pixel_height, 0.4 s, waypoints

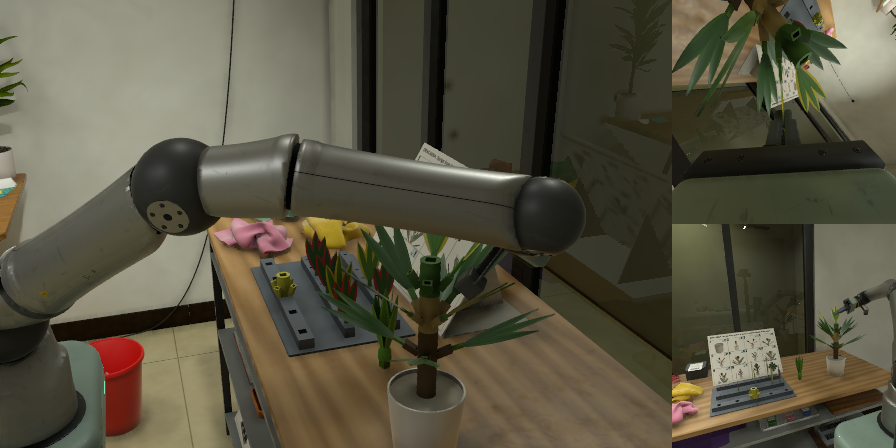R 188 343 845, -4 42 91, -82 -53 22, 2. Base. Camera 703, -1 37 93, 100 2 0

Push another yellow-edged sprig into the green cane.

R482233353500500500498 B500500500
